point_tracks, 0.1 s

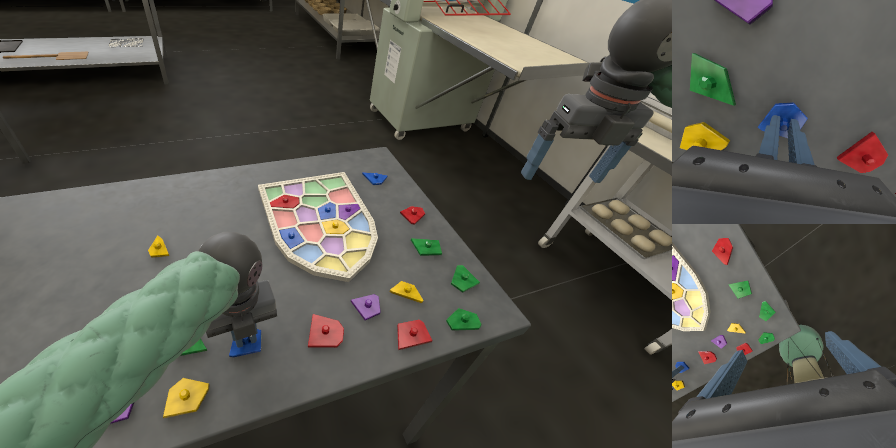R 376 -85 574, -7 72 69, 100 4 7, 110. L -163 204 626, -7 72 69, 92 -22 32, 13. Base. Camera 615, 8 -72 -69
0: (608.2, 101.4, 0.491)
1: (525.4, 169.4, 0.569)
2: (600.3, 173.0, 0.578)
10: (236.4, 298.4, 0.542)
11: (253.7, 333.2, 0.631)
12: (235.2, 339.2, 0.620)
base: (0.000, 0.000, 0.000)

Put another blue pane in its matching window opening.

0: (608.1, 101.4, 0.491)
1: (525.3, 169.4, 0.569)
2: (600.2, 173.0, 0.579)
10: (235.1, 293.7, 0.535)
11: (251.7, 329.8, 0.624)
12: (235.1, 335.1, 0.614)
